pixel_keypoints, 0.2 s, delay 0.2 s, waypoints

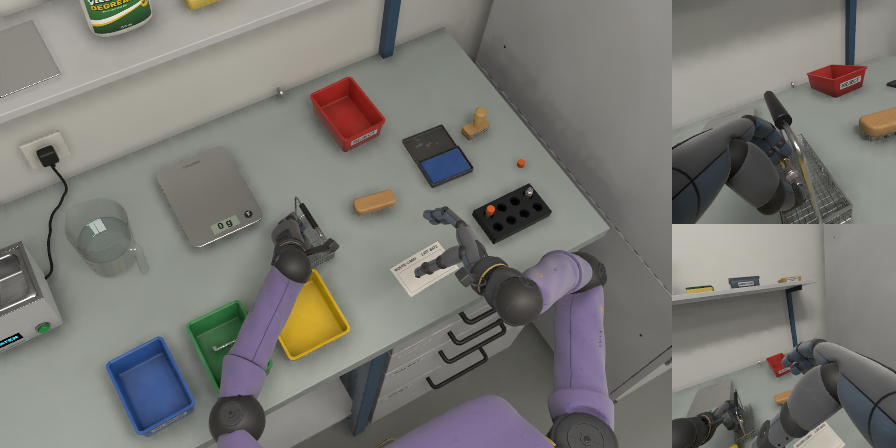R 154 34 1232, -76 7 65, 25 -89 38, 83, tips 17 -11 104, 26 92 107, 7 92 107. L -68 31 1525, 29 22 93, 52 78 -34, 37, tips 17 -13 106, 26 -65 106, 7 -65 106. Camera 1393, 4 -49 -87

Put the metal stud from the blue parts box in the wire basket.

R653523500584570500596488500 L451505509475537510465513507t500495500i500503500m500502500
